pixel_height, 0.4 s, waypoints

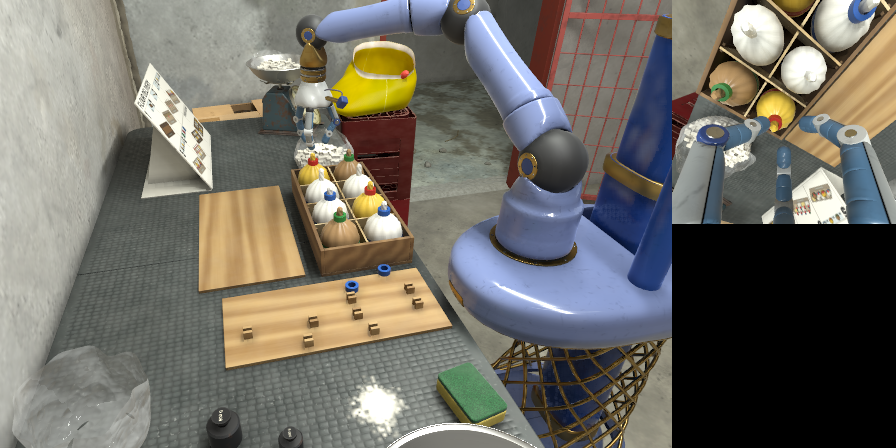R -59 451 1109, -2 100 0, -95 -2 -32, 39, tips 0 -27 146, 24 14 146, -24 14 146. Base. Camera 632, -1 53 85, 100 1 0

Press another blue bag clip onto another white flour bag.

R325158194499550499501t500500500i500500500m500500500 B500500500
